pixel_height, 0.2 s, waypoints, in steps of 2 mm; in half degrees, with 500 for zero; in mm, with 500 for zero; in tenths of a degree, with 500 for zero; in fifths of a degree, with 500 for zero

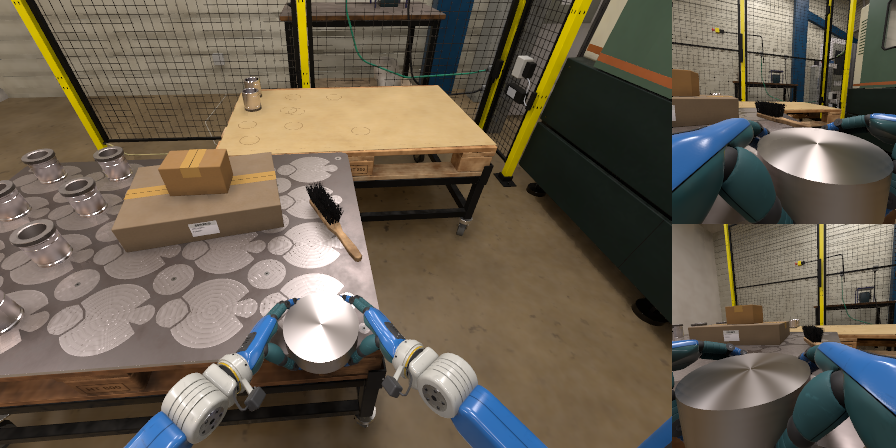R 10 588 311, -77 62 15, -5 -29 95, 96, tips -1 -4 122, 15 120 114, -2 111 123. L -69 589 305, 73 63 28, 10 29 -95, 96, tips 1 3 122, 16 -120 114, -2 -111 123. Base. Head -5 42. Camera 1181, 0 67 74, 100 0 0

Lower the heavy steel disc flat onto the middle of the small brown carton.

R331324314501496501493t515539503i505474509m505481503 L309326314502504498492t514463502i504522508m507520503 B500500500
